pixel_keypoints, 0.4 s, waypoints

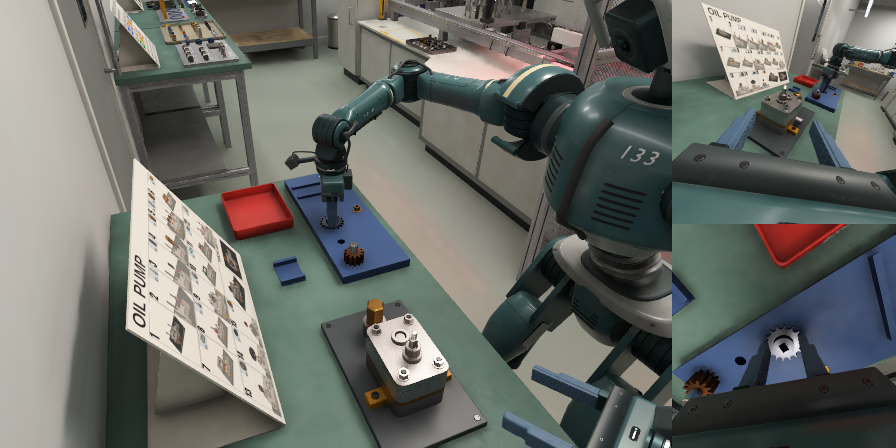R -10 -18 1058, 0 82 58, -7 -58 82, 40. L 231 210 554, -74 -25 62, 66 -44 61, 75. Base. Camera 631, -2 -82 -57

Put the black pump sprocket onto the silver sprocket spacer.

R494418500496494509494480492 L805843500 B500500500
